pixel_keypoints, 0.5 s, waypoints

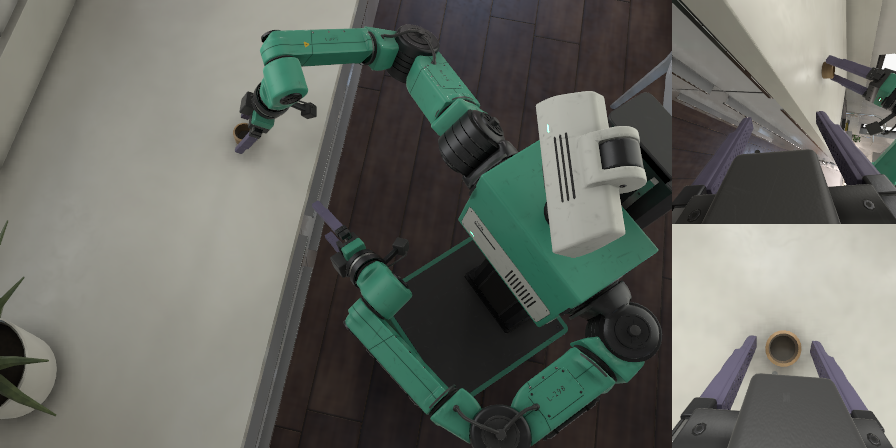R -191 -191 1274, -45 25 86, 10 -94 33, 68. L -22 -2 1219, -48 -53 70, -27 -67 -69, 80. Camera 2074, 0 -33 -94

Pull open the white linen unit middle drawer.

R428329506404392506410336506 L519548500
